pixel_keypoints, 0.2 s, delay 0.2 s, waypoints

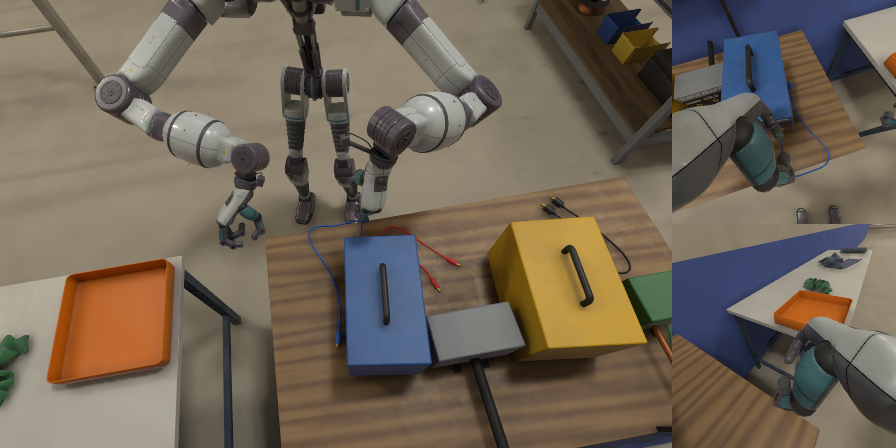R -259 55 1092, 33 80 50, -90 43 -10, 13, tips 24 34 134, 26 82 135, 9 54 92. L 50 -65 1007, -34 11 93, -20 -98 4, 13, tips 24 -34 133, 26 -82 135, 9 -54 93. Base. Camera 1148, -6 -47 -88

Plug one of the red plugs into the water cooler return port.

R393477500416524500408529501t501499499i500499500m500500500 L536451500516456500519470500t500500500i500499500m500500500 B478568499
